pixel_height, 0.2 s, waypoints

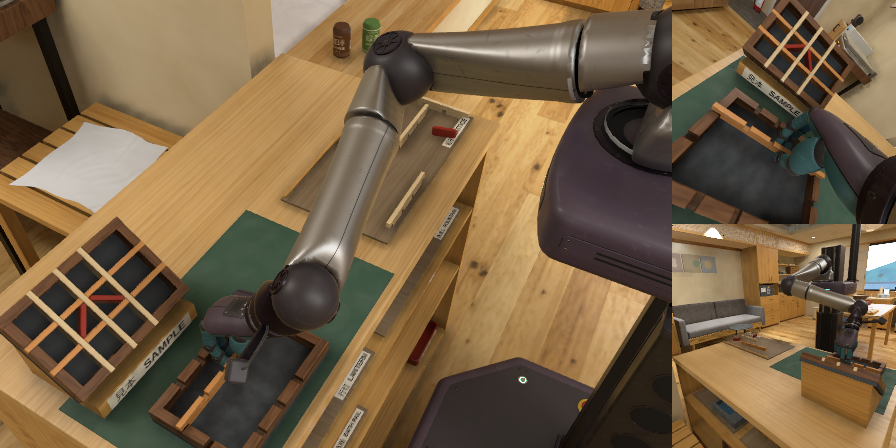R -141 775 468, -1 100 0, -87 -1 49, 5, tips 15 37 124, 24 56 125, 6 56 125, -10 41 59, -21 41 53. Base. Camera 810, 0 73 69, 100 0 0

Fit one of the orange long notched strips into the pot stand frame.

R233359031500500500495t500505498i499499500m500496498r500501499l500500500 B500500500
